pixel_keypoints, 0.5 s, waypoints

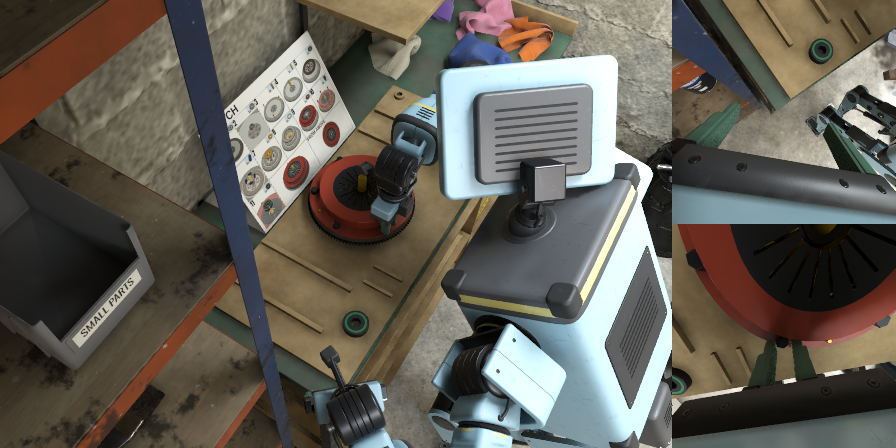R 123 1 1417, 0 57 82, 54 -69 48, 21. L 11 305 1107, -9 11 99, 98 -16 11, 110. Base. Camera 1237, 0 -57 -82

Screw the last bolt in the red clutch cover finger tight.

R555452500549504504554495497 L512765500540739500470759500 B500499500
